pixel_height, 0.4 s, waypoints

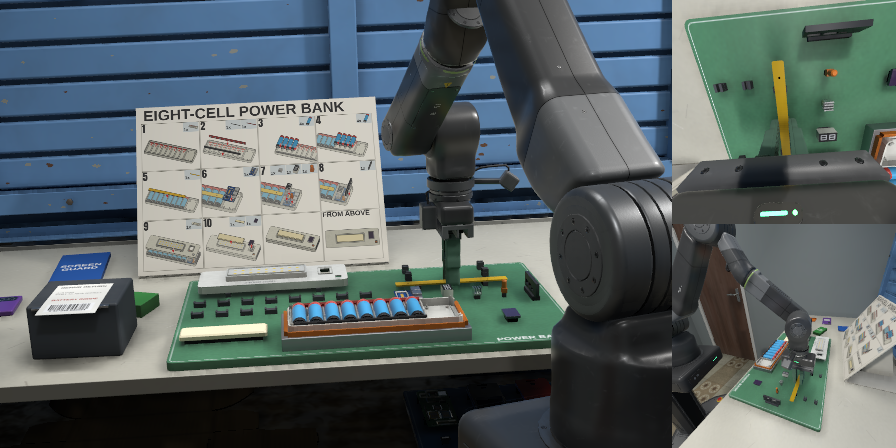R 157 446 1337, 0 100 0, 6 0 -100, 13. Camera 476, -1 26 97, 100 4 0

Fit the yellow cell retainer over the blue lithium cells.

R444260058500500500487
